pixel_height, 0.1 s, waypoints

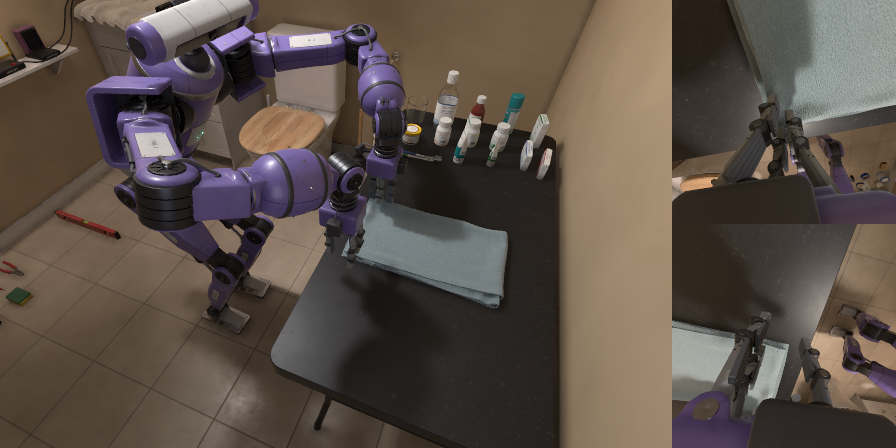R 15 738 615, 0 100 0, -92 0 38, 50. L 133 768 845, 0 100 0, -38 0 -93, 5. Camera 833, 0 72 69, 100 0 0

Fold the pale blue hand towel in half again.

R341249095499499500500 L380198054500502500503
